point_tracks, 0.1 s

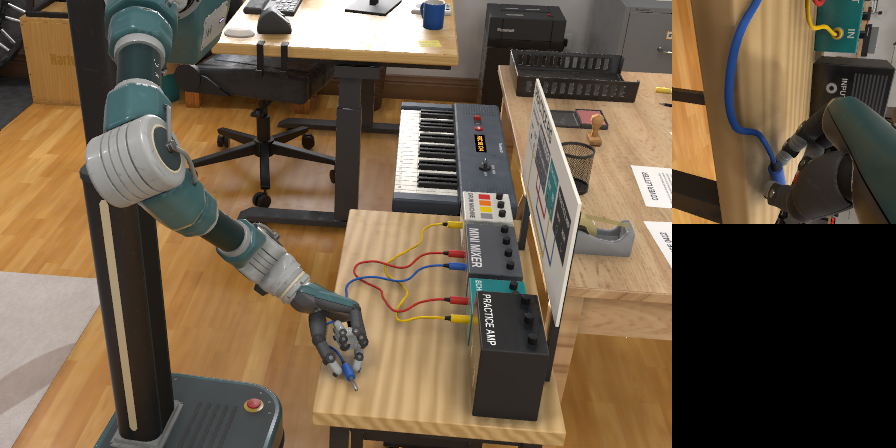R 16 221 1286, 22 93 -28, 95 -14 28, 7, tips 14 31 125, 15 63 126, 7 43 74, -10 40 66, -21 39 59. Base. Camera 832, 2 -87 -49
0: (328.1, 290.9, 1.320)
1: (336.8, 365.9, 1.282)
2: (353.0, 362.6, 1.290)
3: (0.014, 0.031, 0.125)
4: (0.015, 0.063, 0.126)
5: (0.007, 0.043, 0.074)
6: (-0.010, 0.040, 0.066)
7: (-0.021, 0.039, 0.059)
base: (0.000, 0.000, 0.000)

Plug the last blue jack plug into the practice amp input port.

0: (328.3, 291.8, 1.320)
1: (338.9, 366.3, 1.284)
2: (350.9, 363.9, 1.290)
3: (0.015, 0.038, 0.125)
4: (0.016, 0.056, 0.126)
6: (-0.010, 0.041, 0.066)
